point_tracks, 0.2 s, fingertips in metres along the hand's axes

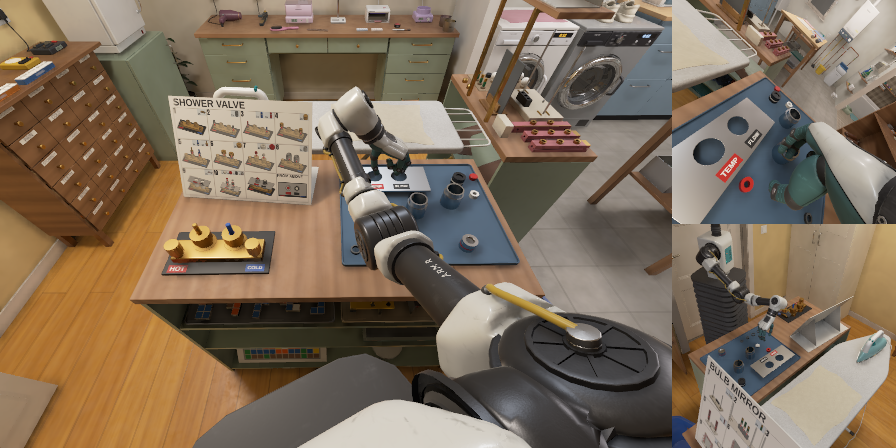R 143 -151 772, 0 64 77, 99 -9 8, 40, tips 15 20 124, 23 76 125, 6 75 124, -10 40 65, -21 40 59. Base. Head -25 50. Camera 643, 0 -63 -77
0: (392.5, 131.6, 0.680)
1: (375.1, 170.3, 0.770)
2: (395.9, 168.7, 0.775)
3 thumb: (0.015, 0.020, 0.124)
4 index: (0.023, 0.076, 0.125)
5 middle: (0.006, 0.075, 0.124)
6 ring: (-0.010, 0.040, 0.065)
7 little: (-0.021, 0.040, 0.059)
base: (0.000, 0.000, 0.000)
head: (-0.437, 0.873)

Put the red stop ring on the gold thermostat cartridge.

0: (383.6, 141.8, 0.708)
1: (367.2, 177.8, 0.799)
2: (388.4, 176.3, 0.804)
3 thumb: (0.015, 0.018, 0.124)
5 middle: (0.006, 0.076, 0.125)
6 ring: (-0.010, 0.040, 0.066)
7 little: (-0.021, 0.040, 0.060)
head: (-0.435, 0.873)
